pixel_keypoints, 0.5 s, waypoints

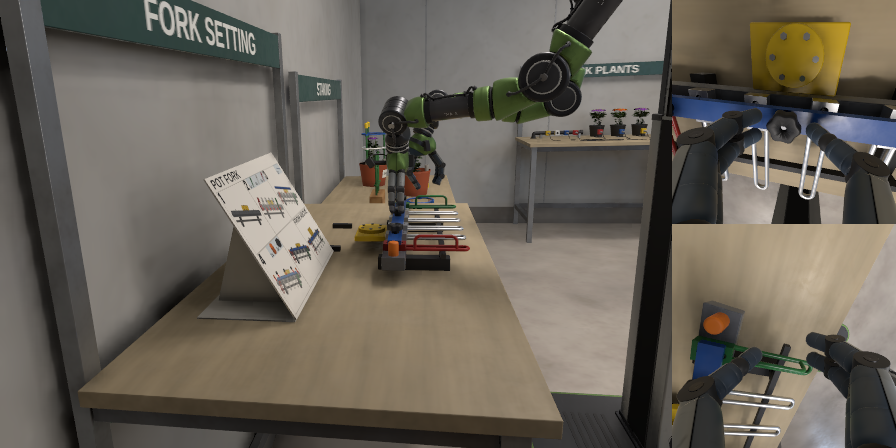R 280 -129 1566, 20 94 29, 94 -27 22, 46, tips 0 -32 145, 12 31 147, -12 31 147. L 162 -47 1333, 1 100 6, 20 -6 98, 46, tips 0 32 146, 12 -31 146, -12 -31 147. Base. Camera 396, -4 -97 -24

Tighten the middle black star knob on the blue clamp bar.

R583379500581439501598433499t500500501i500500500m500499500 L556405500554473504565474499t500500500i500500500m500500500 B500500500
